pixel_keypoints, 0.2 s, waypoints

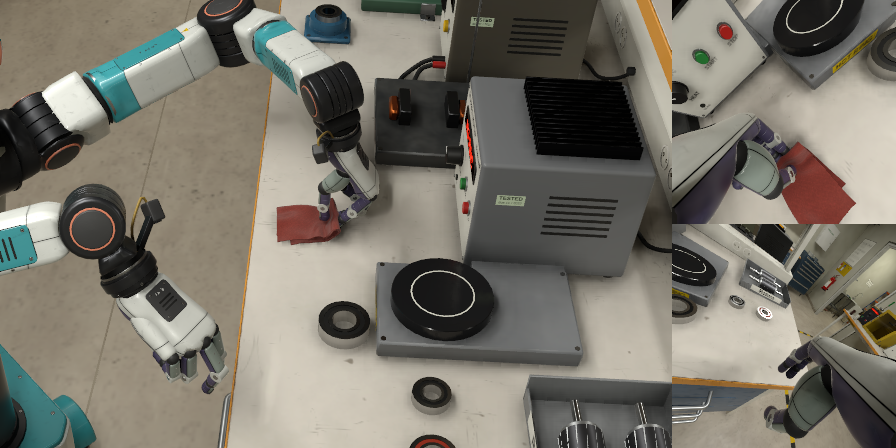R -174 170 1230, -4 74 67, 86 37 -36, 50, tips 15 15 122, 24 80 123, 6 80 123, -9 31 78, -18 32 70. L -6 -12 1597, -48 65 59, -88 -37 -30, 5, tips 16 -38 121, 24 -58 122, 6 -57 122, -8 -29 71, -17 -30 63. Camera 1075, 5 -74 -67

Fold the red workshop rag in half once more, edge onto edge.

R348607500329693501379732499t500500500i500500500m500499500r500500499l500500501 L534408500481479498508496502t499511501i499490501m500489501r500499503l499498507
